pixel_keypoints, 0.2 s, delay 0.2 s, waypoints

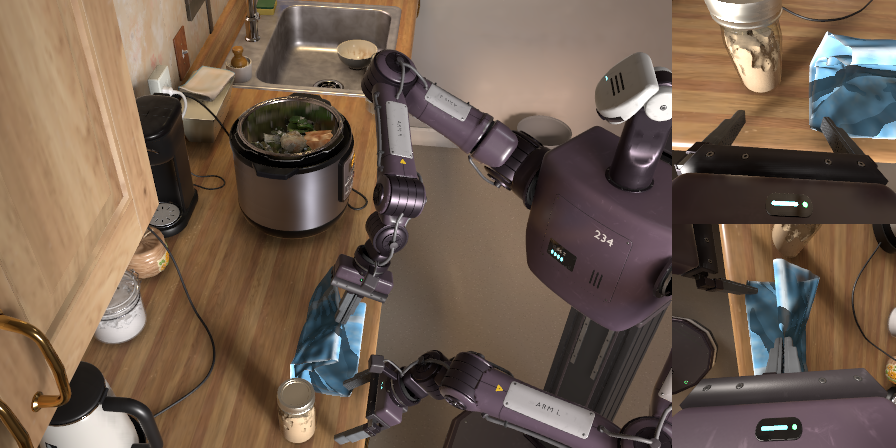R 12 181 1379, -39 80 45, -92 -35 -17, 2. L 20 351 1322, -74 43 51, 14 -65 75, 110. Camera 2079, 0 -74 -67

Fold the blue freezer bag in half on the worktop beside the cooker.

R485540488481619489473618492 L559747500514735501505822500
